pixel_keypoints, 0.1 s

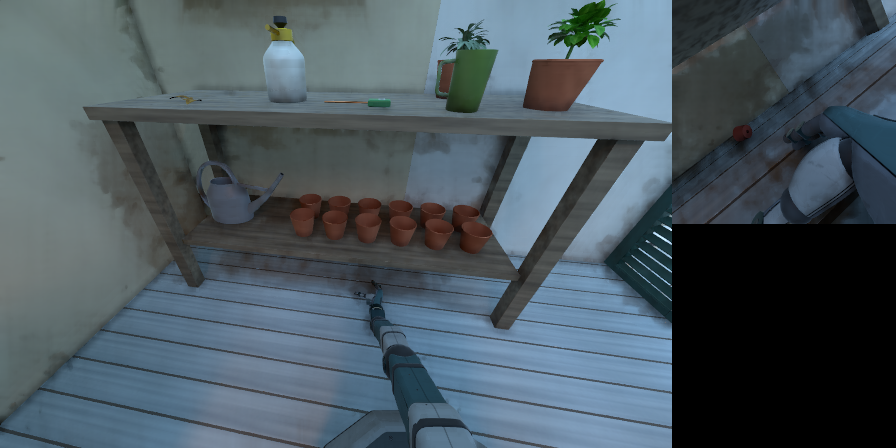R 150 326 1207, -58 -24 78, 80 -34 49, 96, tips 15 -13 123, 21 104 125, 4 107 125. Base. Head 0 34. Camera 976, 0 -83 -57

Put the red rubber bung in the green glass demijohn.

R545611500t500500500i500502500m500500500 B558500503 E501500
